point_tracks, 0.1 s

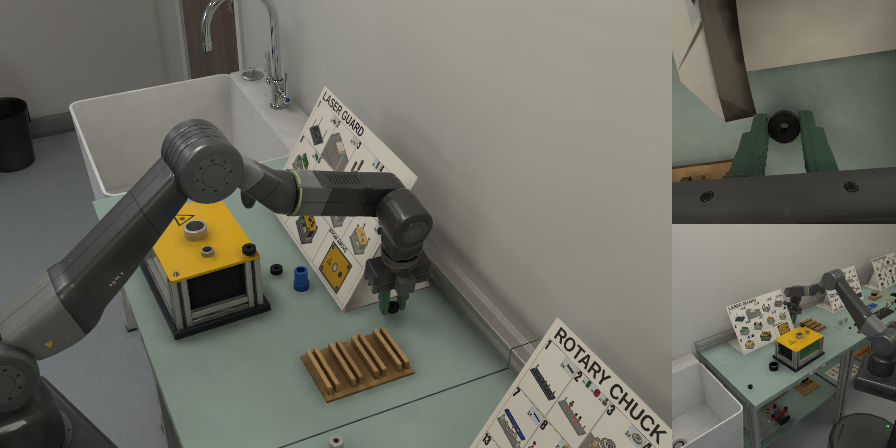R 106 152 1563, -5 72 69, 94 -21 28, 25. Base. Camera 1923, -1 -82 -57
0: (398.1, 260.0, 1.479)
1: (380.4, 306.5, 1.556)
2: (402.3, 300.9, 1.569)
base: (0.000, 0.000, 0.000)

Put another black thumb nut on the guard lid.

0: (397.3, 243.7, 1.451)
1: (385.4, 290.5, 1.532)
2: (395.9, 287.8, 1.538)
